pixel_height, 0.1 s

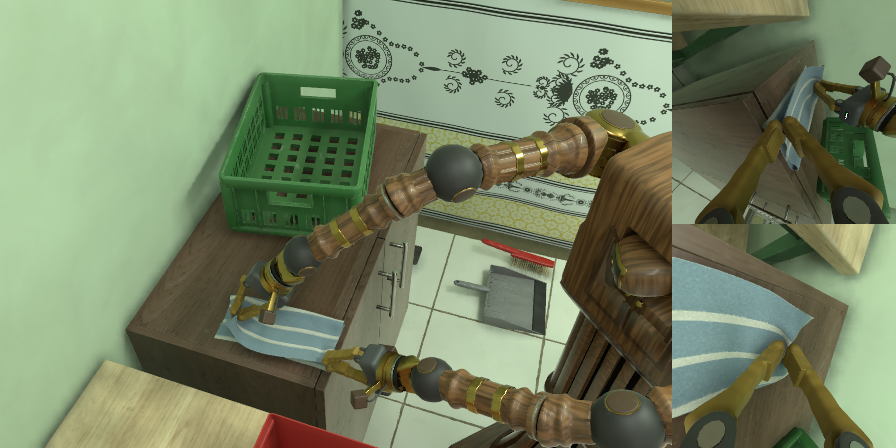R -201 1011 740, -63 78 1, -74 -60 31, 2. L -21 1017 628, -80 42 43, -37 -91 20, 1. Camera 1048, -1 72 69, 100 1 0

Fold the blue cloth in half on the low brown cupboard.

R240312030500500500498 L331363024500500500499
